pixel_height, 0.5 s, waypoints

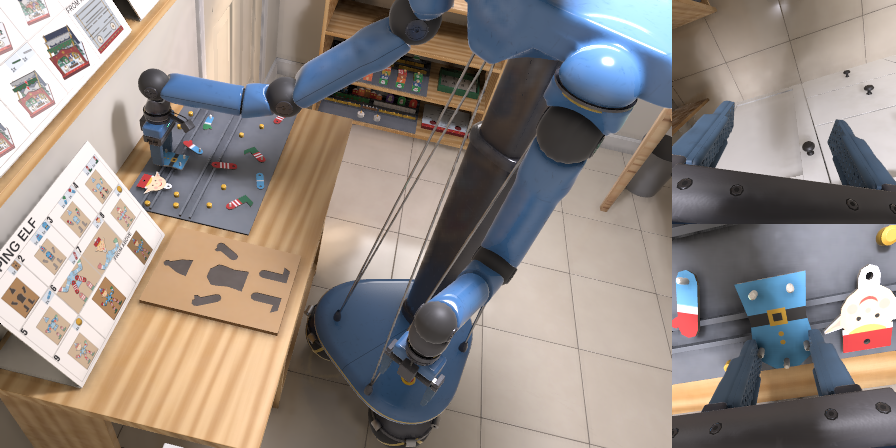R -330 1074 1179, 0 100 0, -19 0 -98, 48. L 291 1067 549, -2 100 -2, 77 0 -63, 94. Base. Camera 1120, 10 74 67, 99 -13 0

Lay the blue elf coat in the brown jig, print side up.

R161148063500500500490 L405381053 B500500500
